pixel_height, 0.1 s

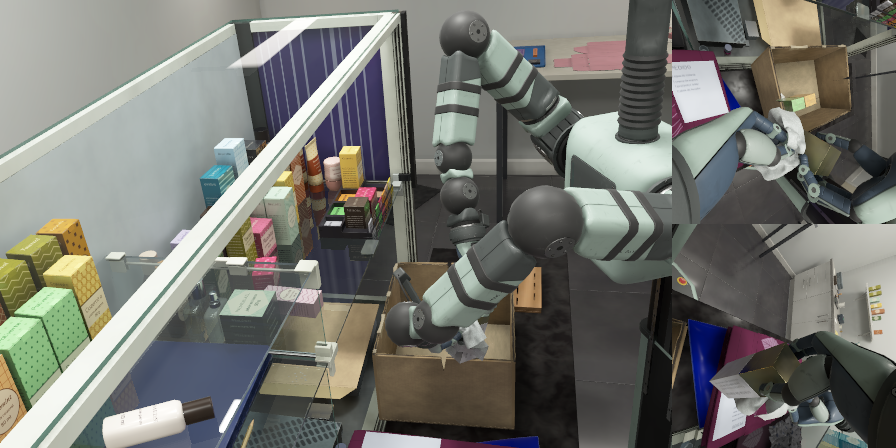R 172 731 1022, -32 94 -12, 54 8 -84, 35, tips 15 13 105, 18 60 106, 3 61 105, -10 50 102. L 137 734 992, 79 13 60, 37 -88 -30, 0, tips 8 -38 103, 18 -40 105, 3 -45 108, -10 -38 102. Base. Camera 1093, -5 46 88, 99 11 0

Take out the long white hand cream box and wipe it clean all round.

R474304362500500500486t501535489i499479493m500488496r500498500 L457317359t508474486i497517492m502516491r500500500 B500500500
